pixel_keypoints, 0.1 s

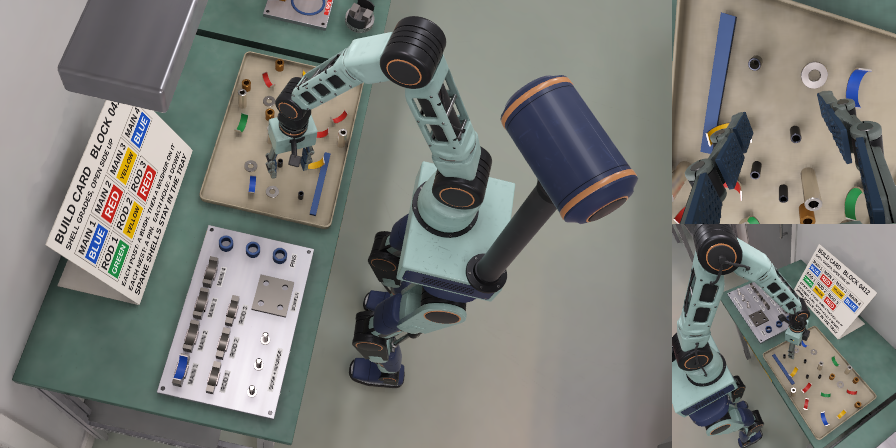R -113 -138 1761, -11 42 90, -94 26 -24, 67. Base. Camera 1641, 10 -42 -90

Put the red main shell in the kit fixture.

R465347513479383512445391514 B500500500
